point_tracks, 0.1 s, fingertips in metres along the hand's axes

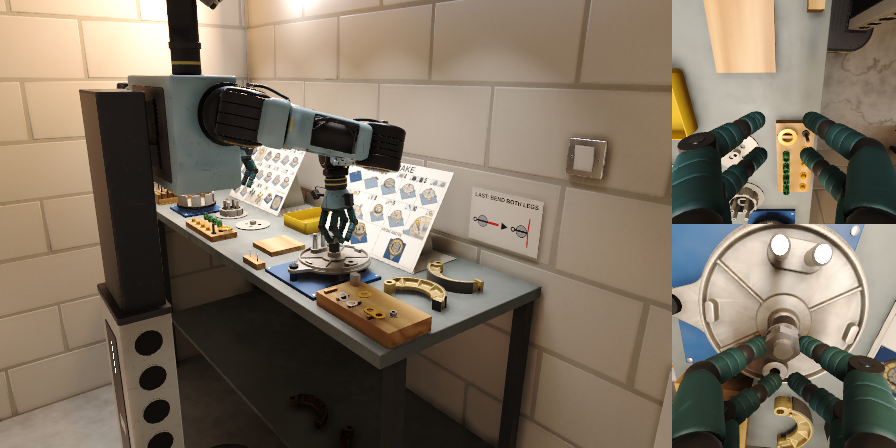R 9 36 1346, 6 97 23, 67 -21 71, 23, tips 18 -20 131, 19 19 131, -19 11 128, -19 -10 128. L -301 -126 1555, -1 96 29, -81 16 -57, 32, tips 19 24 131, 19 -24 131, -19 -24 131, -19 23 131. Base. Camera 527, 0 -96 -29
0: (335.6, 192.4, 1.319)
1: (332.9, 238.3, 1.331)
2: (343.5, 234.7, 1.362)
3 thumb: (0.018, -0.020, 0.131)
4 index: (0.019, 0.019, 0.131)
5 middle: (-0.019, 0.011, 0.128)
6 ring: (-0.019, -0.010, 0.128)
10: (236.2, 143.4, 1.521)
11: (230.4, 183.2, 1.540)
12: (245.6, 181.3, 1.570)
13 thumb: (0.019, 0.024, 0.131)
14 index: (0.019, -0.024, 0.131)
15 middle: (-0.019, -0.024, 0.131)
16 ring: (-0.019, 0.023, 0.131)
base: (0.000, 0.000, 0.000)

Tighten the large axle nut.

0: (334.1, 192.8, 1.317)
1: (329.2, 237.5, 1.339)
2: (339.7, 237.1, 1.343)
3 thumb: (0.018, -0.015, 0.129)
4 index: (0.019, 0.010, 0.128)
10: (236.2, 143.4, 1.520)
11: (230.4, 183.2, 1.540)
12: (245.7, 181.2, 1.570)
13 thumb: (0.018, 0.024, 0.131)
16 ring: (-0.019, 0.024, 0.131)
